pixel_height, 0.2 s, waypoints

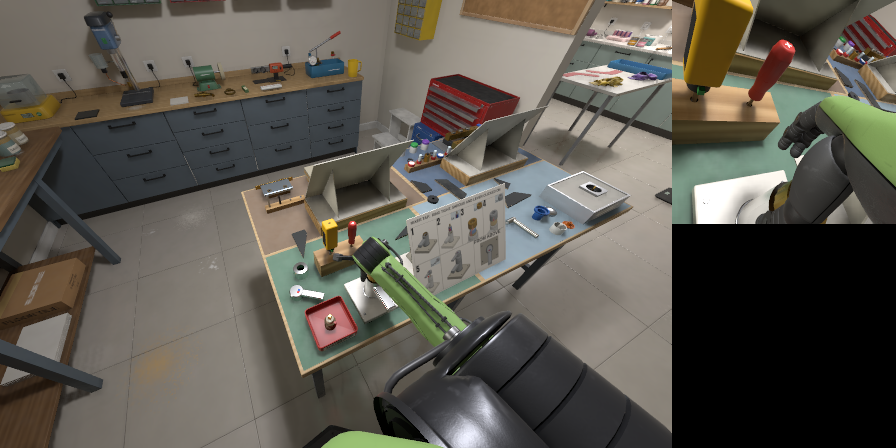R 93 665 457, 0 100 -1, 25 1 97, 68, tips 15 5 124, 24 89 126, 6 88 125, -10 41 66. Base. Head -33 46. Camera 805, 0 72 70, 100 0 0

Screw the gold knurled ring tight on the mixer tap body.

R367267140500492496501t500500500i500500500m500500500r500500500 B500500500 E501500
